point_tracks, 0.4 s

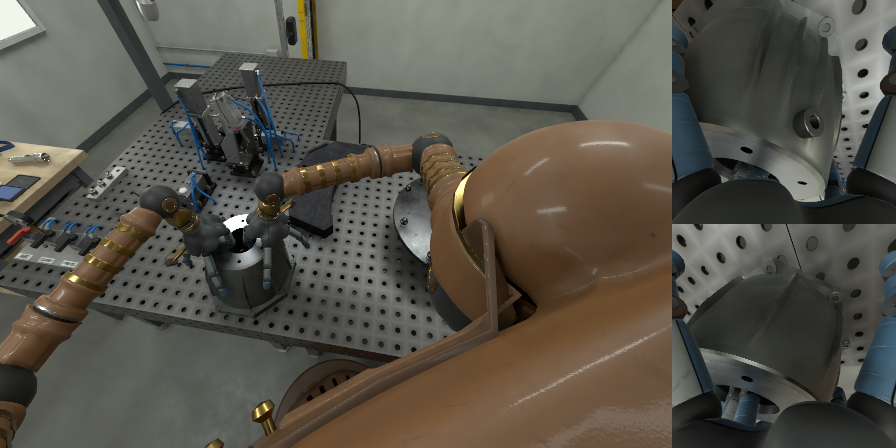R -237 81 847, -26 60 75, 19 80 -57, 195, tips 0 -141 159, 139 0 161, 0 139 161, -20 0 179. L -350 97 833, 25 53 81, -95 29 10, 97, tips 0 141 159, 140 0 161, 0 24 142, -108 1 178. Camera 844, 0 -59 -81
0: (266.5, 225.8, 0.756)
1: (263.6, 221.6, 0.908)
2: (265.3, 276.5, 0.785)
3: (0.000, -0.141, 0.159)
4: (0.139, 0.000, 0.161)
5: (0.000, 0.139, 0.161)
6: (-0.020, 0.000, 0.179)
10: (204.9, 234.3, 0.735)
11: (213.3, 257.0, 0.839)
12: (245.3, 247.2, 0.827)
13: (0.000, 0.141, 0.159)
14: (0.140, 0.000, 0.161)
15: (0.000, 0.024, 0.142)
16: (-0.108, 0.001, 0.178)

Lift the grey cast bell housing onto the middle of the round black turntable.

0: (266.4, 225.8, 0.756)
1: (263.6, 221.6, 0.908)
2: (265.3, 276.5, 0.785)
3: (0.000, -0.116, 0.176)
6: (-0.001, 0.000, 0.169)
10: (204.6, 234.6, 0.735)
11: (214.1, 257.0, 0.838)
12: (244.1, 247.9, 0.826)
13: (0.000, 0.140, 0.159)
15: (0.000, 0.032, 0.127)
16: (-0.101, 0.000, 0.180)
